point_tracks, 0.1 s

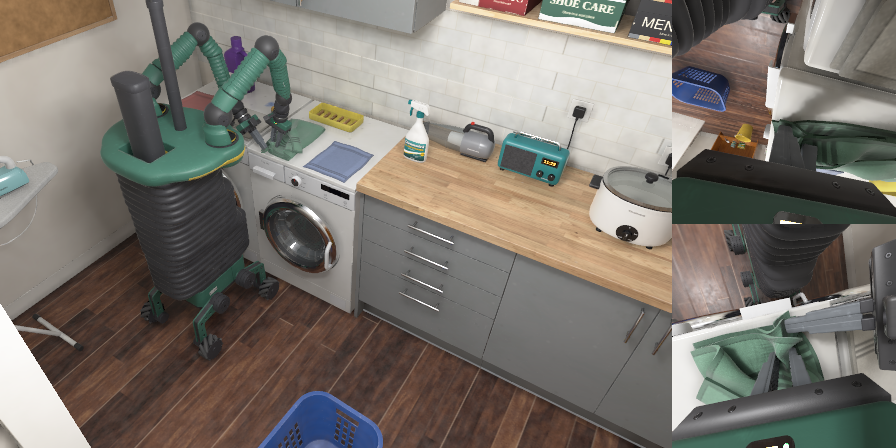R -285 -382 2453, -23 64 74, -81 -54 22, 19. L -337 -362 2441, 56 80 22, 54 -55 64, 0. Base. Camera 2205, 1 -75 -66
0: (278.0, 121.7, 2.364)
1: (277.6, 143.8, 2.448)
2: (271.1, 139.6, 2.457)
10: (247.6, 123.8, 2.415)
11: (264.2, 144.5, 2.448)
12: (261.5, 146.4, 2.435)
base: (0.000, 0.000, 0.000)

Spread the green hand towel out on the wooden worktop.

0: (278.4, 121.9, 2.365)
1: (278.8, 144.4, 2.448)
2: (270.3, 138.8, 2.459)
10: (247.7, 124.1, 2.417)
11: (264.2, 144.8, 2.450)
12: (261.5, 146.8, 2.437)
